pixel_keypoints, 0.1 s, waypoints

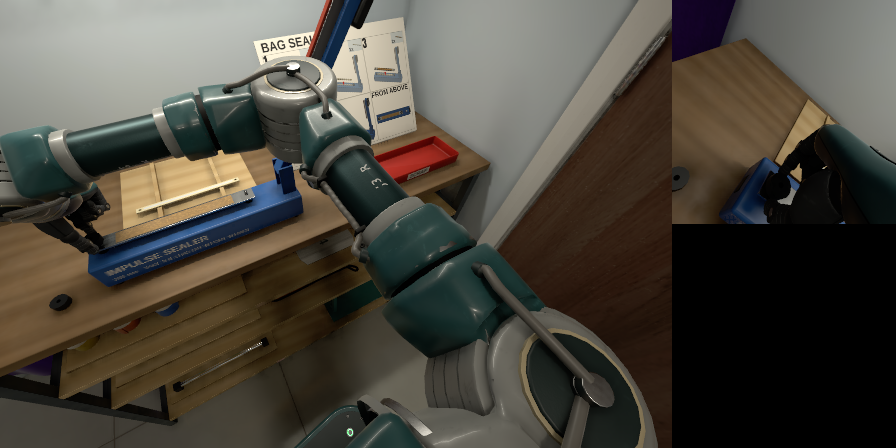R -419 25 466, -1 65 76, -57 -63 53, 16, tips 16 26 124, 15 68 126, 6 44 63, -10 43 56, -22 42 51. Base. Camera 471, 0 -64 -76

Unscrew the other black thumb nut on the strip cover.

R197441499250530501262508502t499502500i500495499m500499511r500497510l501497508 B500500499
